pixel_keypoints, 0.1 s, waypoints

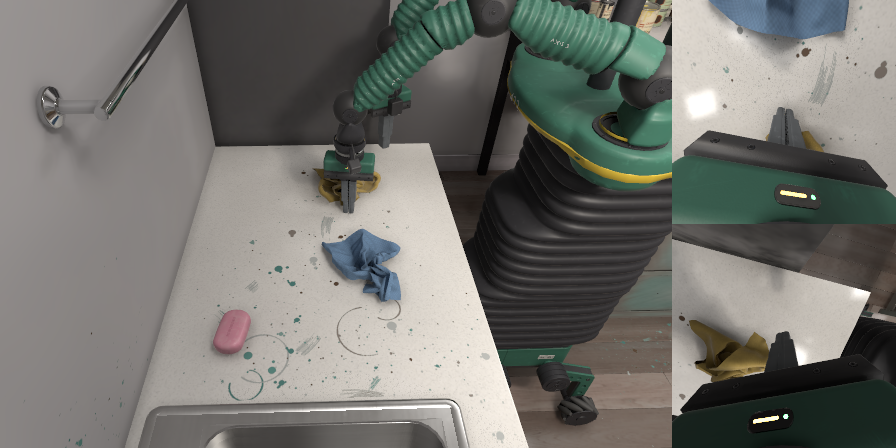R 127 -215 1225, 0 75 67, 88 -31 35, 0. L 31 -42 1124, 1 75 67, -99 -8 10, 2. Base. Camera 1642, 0 -74 -67

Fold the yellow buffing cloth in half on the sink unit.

R550314500544378500550375500 L512412502508473501514474502 B501500500
